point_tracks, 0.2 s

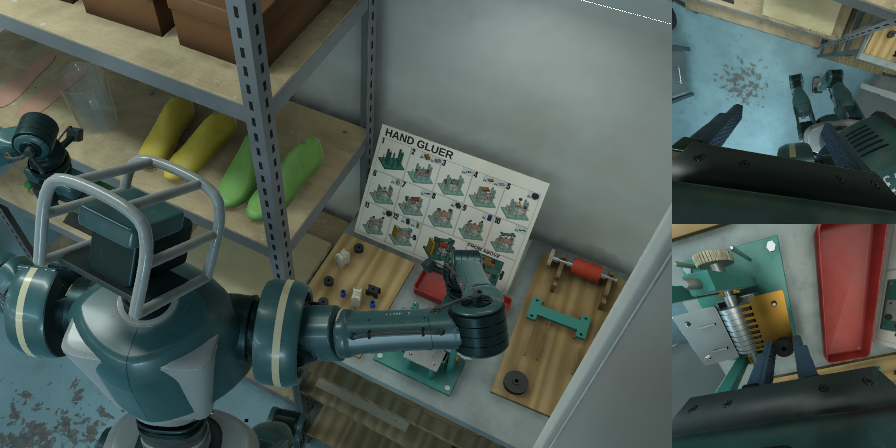R 266 213 1519, 3 63 78, 47 -70 54, 25. L -492 -17 1287, 2 62 78, 88 36 -31, 110. Base. Camera 1421, -2 -62 -79
0: (459.9, 288.5, 1.426)
1: (450.1, 326.0, 1.507)
2: (457.8, 310.4, 1.532)
10: (53.3, 170.8, 1.193)
11: (102.0, 226.1, 1.268)
12: (49.4, 202.0, 1.307)
base: (0.000, 0.000, 0.000)

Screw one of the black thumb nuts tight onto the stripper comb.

0: (459.8, 288.8, 1.426)
1: (447.6, 323.8, 1.511)
2: (460.3, 312.7, 1.527)
